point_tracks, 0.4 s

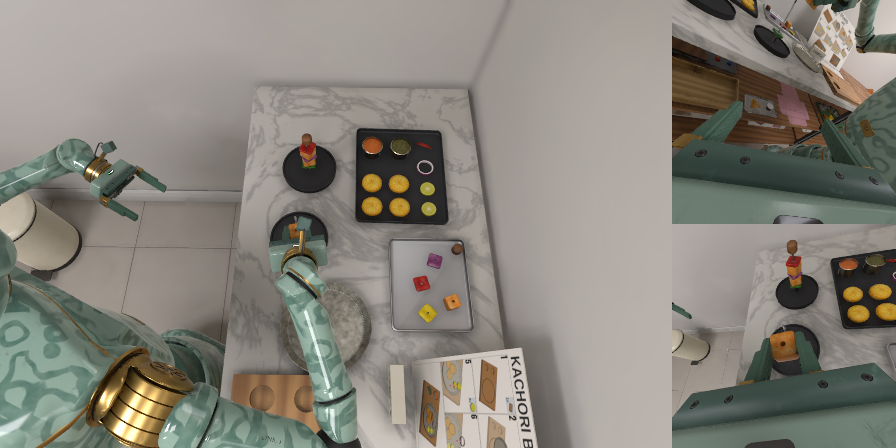R -87 15 924, -12 -45 88, 99 -13 7, 31. L -483 -59 1079, 83 53 14, -30 64 -71, 110. Base. Camera 1039, 1 -40 -92
0: (297.9, 258.8, 0.818)
1: (284.0, 231.6, 0.922)
2: (307.2, 228.4, 0.926)
10: (104.2, 174.4, 1.062)
11: (130.6, 216.2, 1.033)
12: (161.6, 185.4, 1.125)
base: (0.000, 0.000, 0.000)

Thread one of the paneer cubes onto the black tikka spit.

0: (296.7, 248.7, 0.828)
1: (283.9, 222.7, 0.932)
2: (305.1, 219.9, 0.936)
